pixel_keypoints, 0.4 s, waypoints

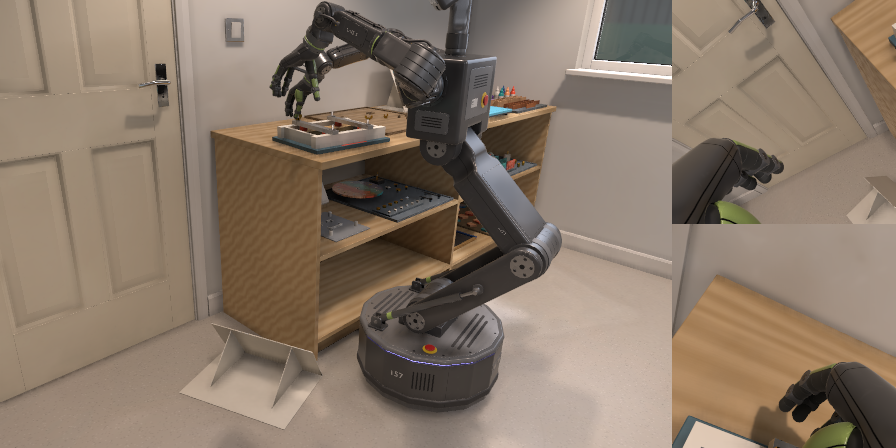R -151 -399 1909, -15 94 29, -55 -33 76, 35, tips 15 40 124, 21 89 125, 4 89 125, -13 57 121, -28 92 108. L -100 -349 1406, -3 93 37, 83 23 -50, 96, tips 15 12 123, 21 -106 124, 4 -106 125, -13 -107 122, -28 -104 102. Base. Camera 1254, 3 -93 -37

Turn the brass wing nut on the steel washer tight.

R462286501463338498453334501t500498500i500502500m500502500r500502500l500502500 L463236500 B500500500
